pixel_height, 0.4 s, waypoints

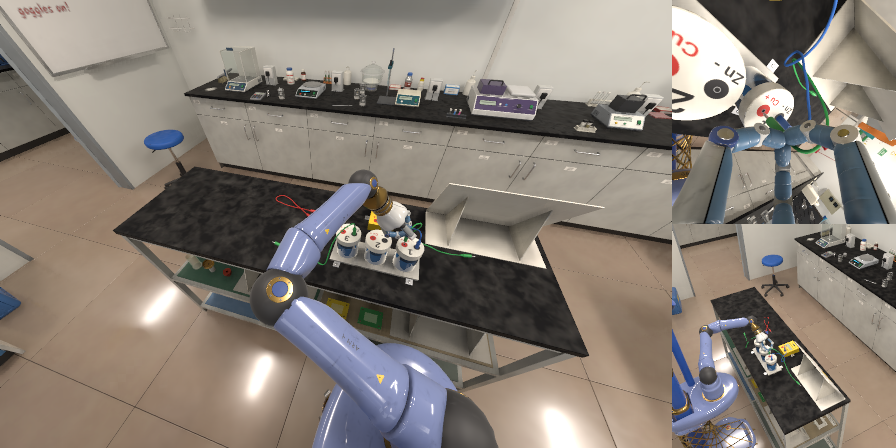R 225 537 457, 63 78 2, 78 -63 -3, 1, tips 0 -6 131, 9 3 133, -9 3 133. Base. Head 15 47. Camera 702, 0 73 68, 100 0 0

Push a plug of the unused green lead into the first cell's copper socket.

R406235157502500499499t500503498i492496495m509496494 B500500500 E500500
